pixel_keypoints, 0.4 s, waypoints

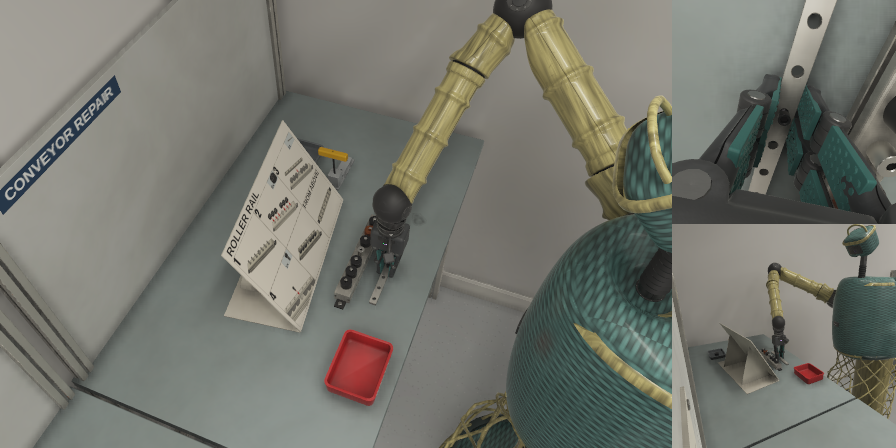R 130 100 1512, 3 63 78, -92 -28 26, 17. Base. Camera 2128, -2 -62 -78

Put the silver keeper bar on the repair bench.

R553515500562563498540553502 B500500500
